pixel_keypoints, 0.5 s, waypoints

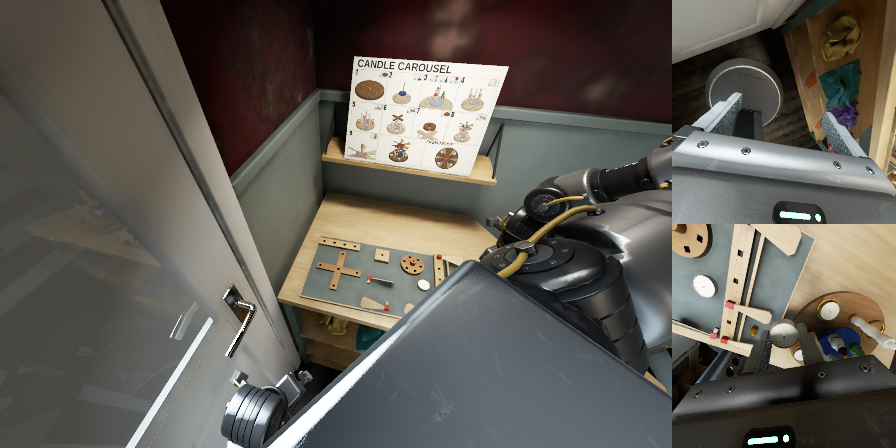R 448 146 709, 0 69 73, 93 -27 26, 36. L -110 407 563, 9 49 87, 72 -64 28, 110. Base. Head -38 47. Camera 748, 0 -69 -73

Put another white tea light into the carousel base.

R758526439719570449730563446 L436770500 B500500500
